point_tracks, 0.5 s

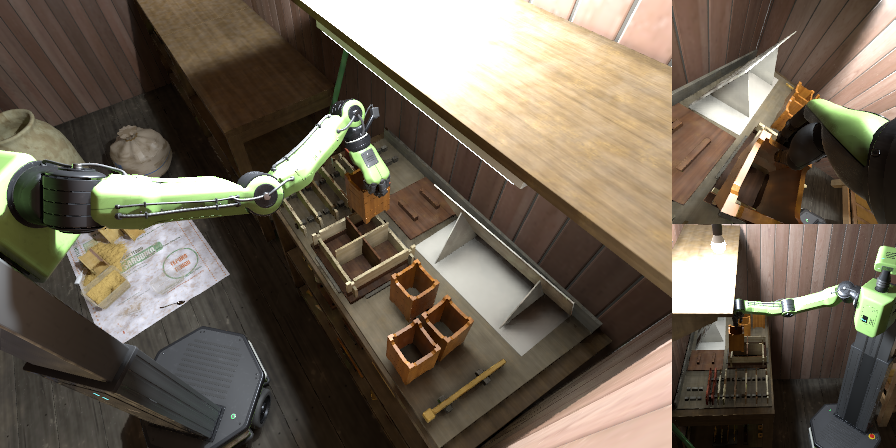R 108 -95 1052, 6 53 85, 54 69 -47, 2, tips 16 38 124, 24 55 125, 9 55 125, -10 38 59. Base. Camera 1054, -8 -60 -80
0: (376.3, 158.2, 0.950)
1: (372.6, 185.2, 1.057)
2: (377.4, 190.6, 1.047)
3: (0.016, 0.038, 0.124)
4: (0.024, 0.055, 0.125)
5: (0.009, 0.055, 0.125)
6: (-0.010, 0.038, 0.059)
base: (0.000, 0.000, 0.000)

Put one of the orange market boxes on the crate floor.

0: (379.0, 162.7, 0.958)
1: (375.3, 188.0, 1.066)
2: (379.3, 193.1, 1.057)
3: (0.019, 0.067, 0.110)
4: (0.021, 0.041, 0.119)
5: (0.006, 0.042, 0.118)
